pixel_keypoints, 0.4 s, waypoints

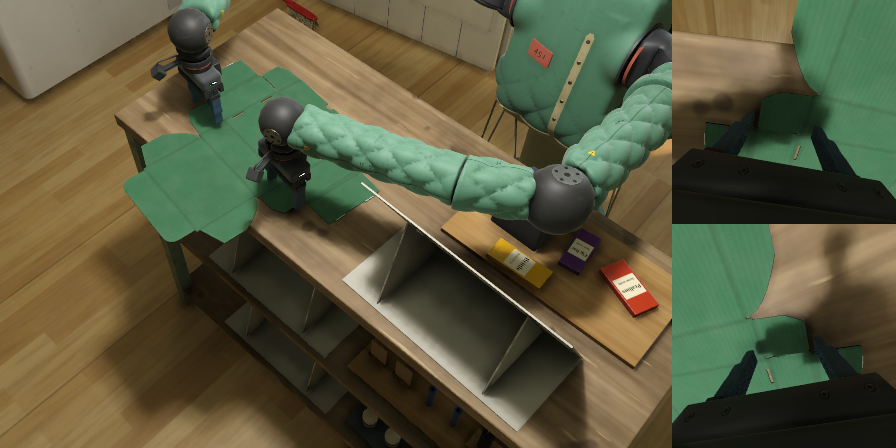R -288 -261 1642, 2 61 79, -62 -61 49, 79. L -104 -72 1509, -4 55 84, -63 -66 41, 80. Camera 1218, 1 -58 -81

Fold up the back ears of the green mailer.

R363269506385349503362316505 L447395508432423507461472510
